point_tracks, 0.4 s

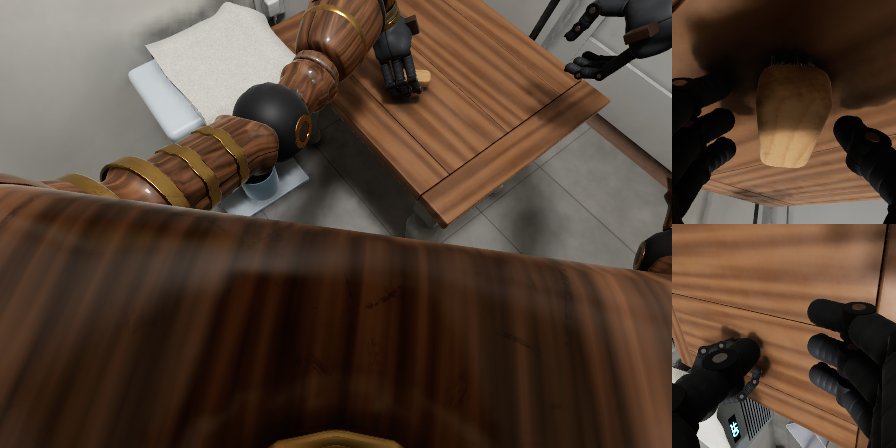R 429 -311 593, -34 -14 93, 49 82 30, 29, tips 0 -24 145, 23 23 146, 0 22 146, -23 23 146. L 159 -329 753, 45 37 81, 8 -92 38, 62, tips 0 41 145, 23 -39 147, 0 -38 146, -23 -38 147. Head 8 69. Camera 1062, 0 -36 -93
0: (663.5, 17.1, 0.482)
1: (574.8, 32.8, 0.586)
2: (582.4, 60.0, 0.601)
3: (0.000, -0.024, 0.145)
4: (0.023, 0.023, 0.146)
5: (0.000, 0.022, 0.146)
6: (-0.023, 0.023, 0.146)
10: (388.7, 31.3, 0.656)
11: (406.1, 62.3, 0.769)
12: (406.1, 89.9, 0.738)
13: (0.000, 0.041, 0.145)
14: (0.023, -0.039, 0.147)
15: (0.000, -0.038, 0.146)
16: (-0.023, -0.038, 0.147)
head: (0.147, 1.200)

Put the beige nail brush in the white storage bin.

0: (661.9, 17.4, 0.483)
1: (573.5, 32.9, 0.587)
2: (581.2, 60.3, 0.602)
3: (0.000, -0.025, 0.145)
5: (0.000, 0.023, 0.147)
10: (388.3, 32.1, 0.657)
11: (405.8, 65.7, 0.767)
12: (405.8, 87.6, 0.742)
13: (0.000, 0.029, 0.145)
14: (0.023, -0.027, 0.147)
15: (0.000, -0.026, 0.146)
16: (-0.023, -0.026, 0.147)
